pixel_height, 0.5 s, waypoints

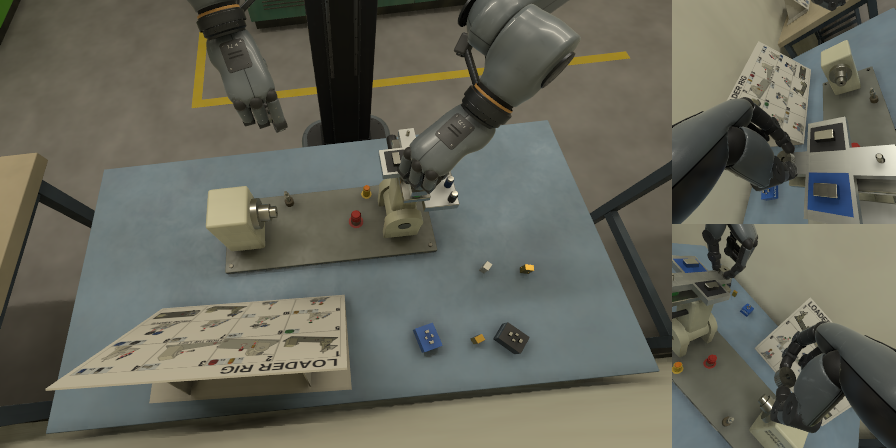R -134 430 377, 0 100 -1, 35 -1 -94, 9, tips 17 28 107, 25 63 109, 6 45 64, -14 43 56. L 112 473 285, -4 100 -1, 82 4 58, 2, tips 16 -32 124, 24 -58 124, 6 -44 66, -13 -41 58. Base. Camera 752, -5 92 40, 100 5 0

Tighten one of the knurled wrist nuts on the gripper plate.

R270121320500500500491t501505498i500495498m500500500r500500500 L419179275500500500498t502489497i500507499m500500502r500501502 B500500500
